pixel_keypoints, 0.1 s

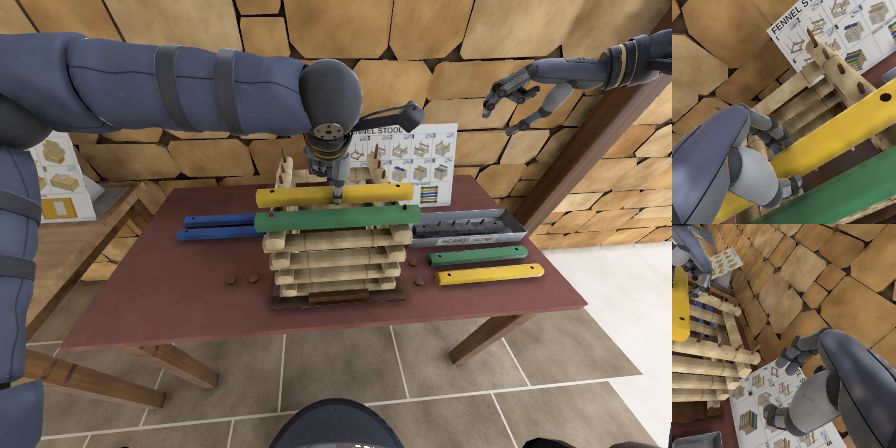R 330 -208 447, -40 48 78, -79 -61 -3, 43, tips 15 18 124, 24 76 125, 7 76 125, -10 40 66, -21 39 59. L 1 -67 449, 1 70 71, 8 71 -70, 28, tips 15 -24 124, 23 -68 126, 6 -68 125, -10 -43 56, -22 -42 51. Base. Head -1 45. Camera 570, 0 -71 -71

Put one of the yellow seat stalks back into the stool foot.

R737247500676360500650327500t500500500i500500500m500500500r500500500l500500500 L499365510500459521498445497t503476493i499513497m500512496r500500500l500500500 B500500500
